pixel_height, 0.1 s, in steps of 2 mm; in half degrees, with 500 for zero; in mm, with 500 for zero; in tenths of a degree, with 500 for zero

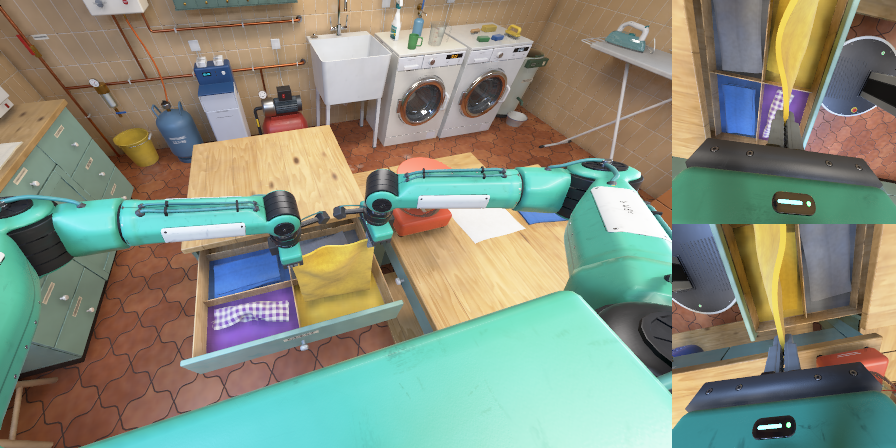R 95 594 406, -2 100 6, -27 -6 96, 3. L -114 598 347, -2 100 6, 27 6 -96, 3. Base. Camera 1597, 0 78 62, 100 0 0

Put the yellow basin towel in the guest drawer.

R370246497503500501497 L293265495502500501497 B500500500
